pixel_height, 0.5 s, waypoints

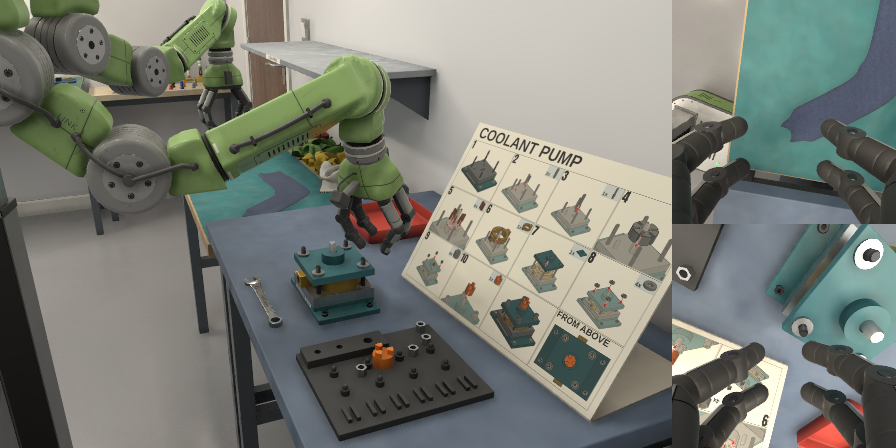R 62 364 832, 15 96 23, -84 0 54, 27, tips 18 -22 146, 18 22 147, -18 21 147, -18 -21 147. L -280 311 1433, 0 100 0, 86 0 51, 55, tips 19 35 146, 18 -36 146, -18 -35 147, -18 35 146. Base. Camera 481, 0 38 93, 100 1 0

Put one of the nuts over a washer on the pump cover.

R406270096506400499501t500499500m500500500r500500500 L225123170t500500500i500499500m500500500r500500500 B500500500
